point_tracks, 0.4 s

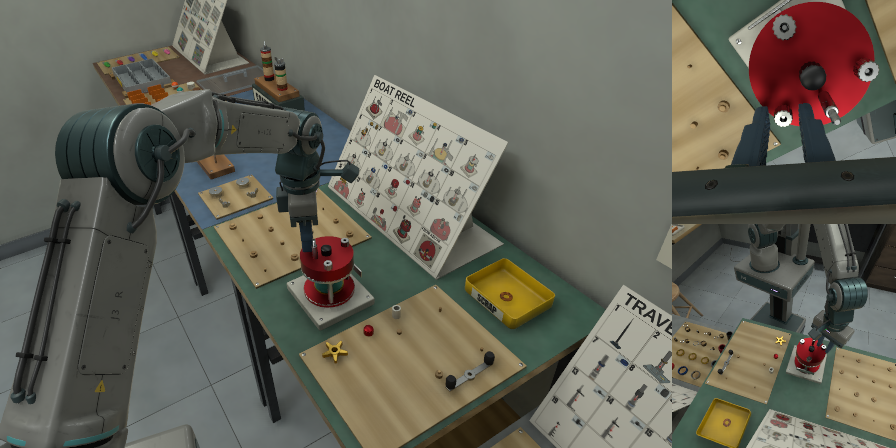R -54 29 966, 5 80 60, 7 60 -80, 25. Camera 731, -5 -79 -61
0: (300.5, 184.8, 0.894)
1: (306.1, 231.4, 0.984)
2: (306.8, 246.3, 0.949)

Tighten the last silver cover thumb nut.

0: (300.8, 184.7, 0.894)
1: (297.4, 234.6, 0.978)
2: (316.2, 242.6, 0.956)
